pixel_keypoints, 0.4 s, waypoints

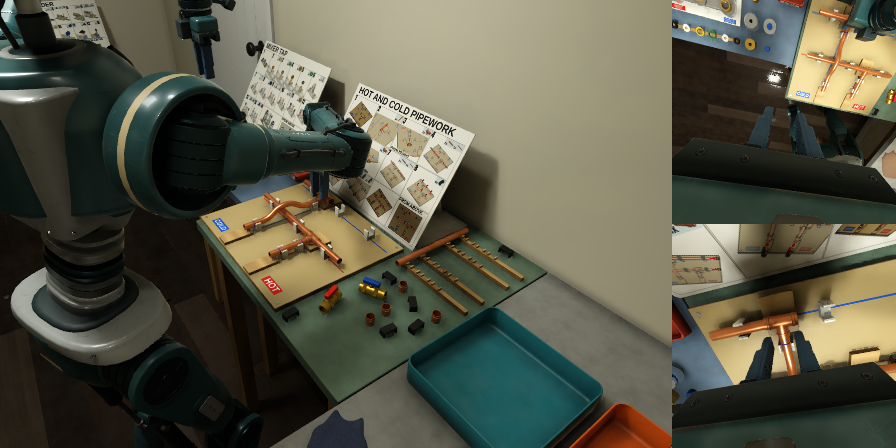R -43 -86 1203, -1 82 58, 58 47 -66, 30. L -298 -351 1049, 0 82 58, 57 48 -67, 30. Base. Camera 683, 1 -82 -58

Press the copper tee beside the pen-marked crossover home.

R482391502478446502488458502 L361187500374275500366267500 B500500500
